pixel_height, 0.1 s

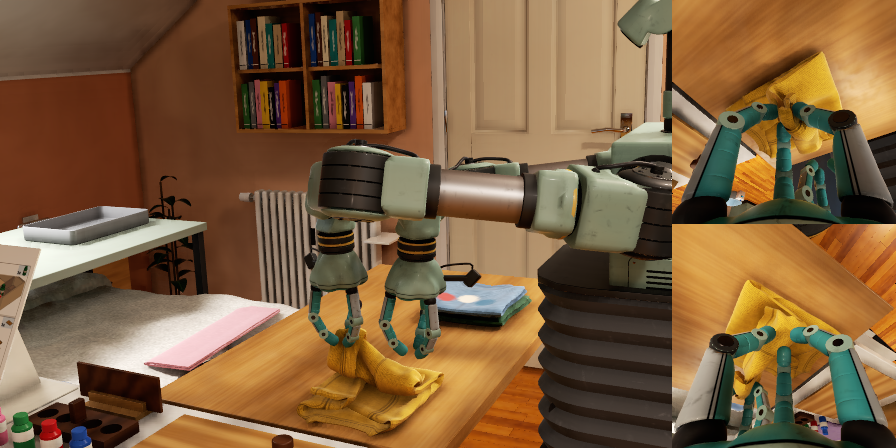R 101 467 1218, -5 100 3, -48 0 -87, 20, tips 0 -20 147, 15 8 146, -14 8 146. L -11 467 1280, 2 100 -1, 49 0 87, 17, tips 0 19 147, 13 -7 146, -13 -8 146. Base. Camera 558, -1 21 98, 100 5 0

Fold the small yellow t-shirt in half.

R415344091500500500505t500497500i505503501m495503500 L345334091500500500500t500499499i500500499m500501500 B500500500
